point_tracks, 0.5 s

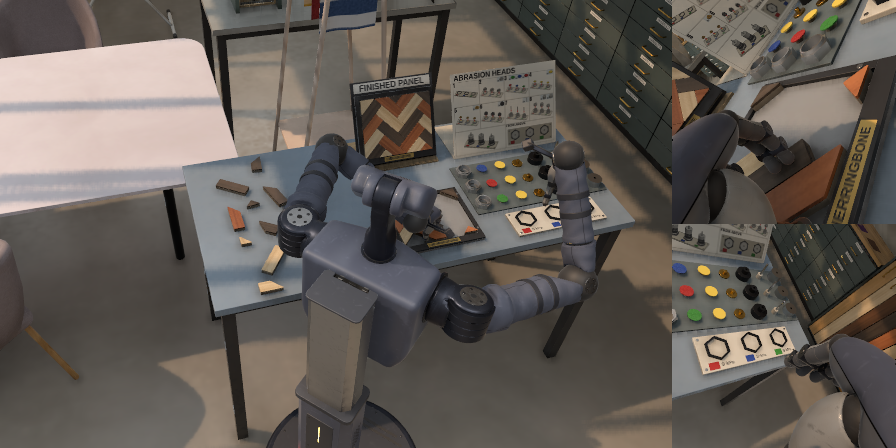R 581 -93 1757, -5 69 72, 52 -59 61, 96, tips 15 -12 123, 21 106 124, 4 106 125, -13 107 122, -28 104 102. L 299 21 2083, 6 54 84, -47 76 -45, 47, tips 15 -16 124, 23 -78 125, 7 -78 125, -10 -42 61, -21 -39 56. Base. Camera 1530, 5 -69 -72
0: (565.5, 153.6, 1.671)
1: (545.0, 200.5, 1.722)
2: (558.9, 176.2, 1.792)
3: (0.015, -0.012, 0.123)
4: (0.021, 0.106, 0.124)
5: (0.004, 0.106, 0.125)
6: (-0.013, 0.107, 0.122)
7: (-0.028, 0.104, 0.102)
10: (431.9, 208.5, 1.982)
11: (425.0, 237.6, 2.067)
12: (433.6, 221.5, 2.098)
13: (0.015, -0.016, 0.124)
14: (0.023, -0.078, 0.125)
15: (0.007, -0.078, 0.125)
16: (-0.010, -0.042, 0.061)
17: (-0.021, -0.039, 0.056)
base: (0.000, 0.000, 0.000)

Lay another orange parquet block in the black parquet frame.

0: (565.4, 153.5, 1.671)
1: (544.9, 200.5, 1.722)
2: (558.9, 176.1, 1.792)
10: (432.5, 196.7, 1.979)
11: (422.4, 230.7, 2.046)
12: (431.2, 217.4, 2.087)
13: (0.015, -0.015, 0.124)
14: (0.024, -0.078, 0.125)
16: (-0.010, -0.042, 0.064)
17: (-0.021, -0.039, 0.060)
